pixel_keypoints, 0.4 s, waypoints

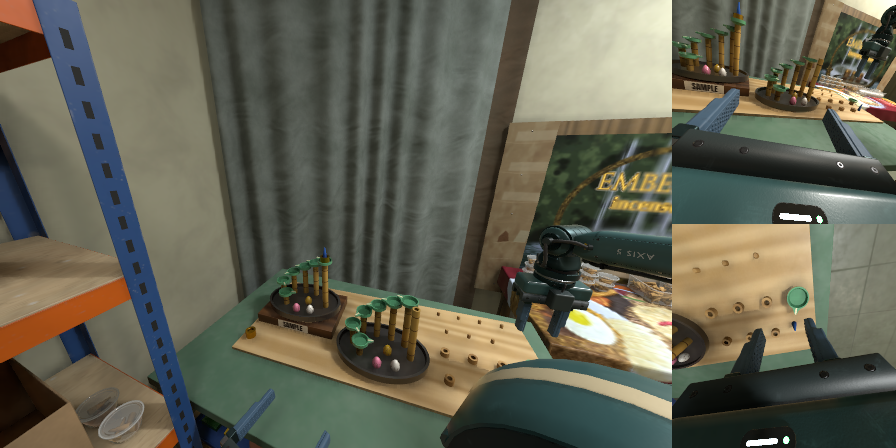R 451 231 503, 0 95 31, 96 9 -26, 52. L -70 321 368, 54 -33 78, 84 16 -51, 110. Base. Head -38 18. Camera 529, 0 -95 -31

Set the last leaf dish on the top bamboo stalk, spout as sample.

R723608518686669520728681512 L390897500
